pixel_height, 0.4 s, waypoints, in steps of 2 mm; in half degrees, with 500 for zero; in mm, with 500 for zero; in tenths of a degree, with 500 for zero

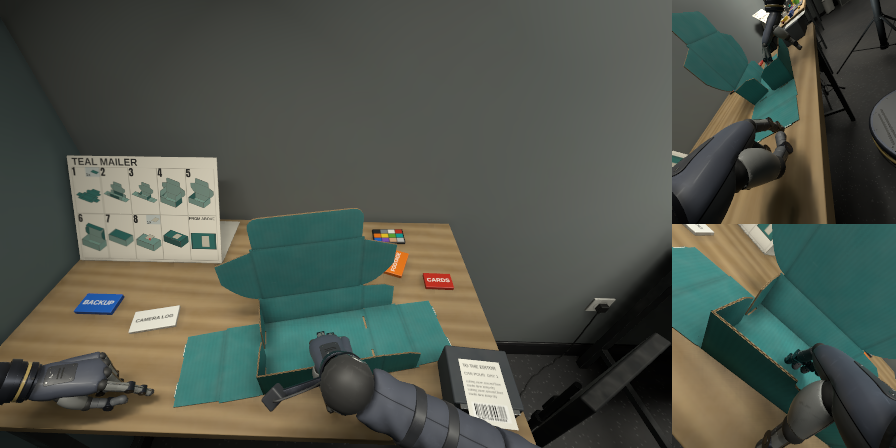R -26 628 278, 0 100 0, -26 0 97, 96, tips 15 -13 123, 21 106 124, 4 106 125, -13 107 122, -28 104 102. L -426 638 233, 16 99 6, -91 17 -37, 0, tips 35 -79 95, 29 -113 120, 5 -39 67, -10 -37 59, -22 -37 54. Base. Camera 1523, 0 64 77, 100 0 0

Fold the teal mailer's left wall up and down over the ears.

R322374447t500500500i500500500m501500500r500499500l500500500 L114400442500500500528t519475479i498470477m499387535r492395541l483419536 B500500500
